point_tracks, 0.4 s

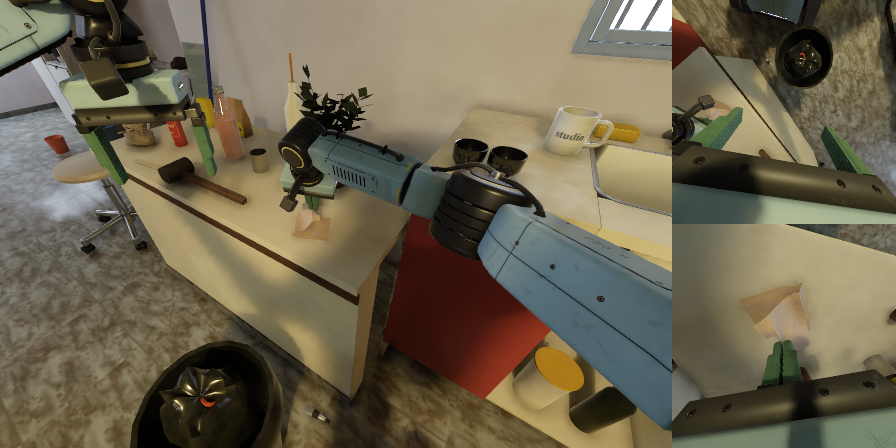R -55 -48 666, 1 44 90, -98 -17 9, 2. L -242 -77 387, 0 77 64, -98 13 -15, 110. Camera 1221, 0 -77 -64
0: (308.0, 173.7, 0.558)
1: (317.0, 203.9, 0.665)
2: (308.4, 202.5, 0.667)
10: (122.9, 74.7, 0.310)
11: (114.5, 173.4, 0.377)
12: (212.9, 164.7, 0.397)

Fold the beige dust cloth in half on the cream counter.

0: (313.4, 182.0, 0.569)
1: (322.7, 210.9, 0.675)
2: (314.9, 209.8, 0.677)
10: (122.8, 74.7, 0.310)
11: (114.4, 173.4, 0.377)
12: (212.8, 164.7, 0.397)
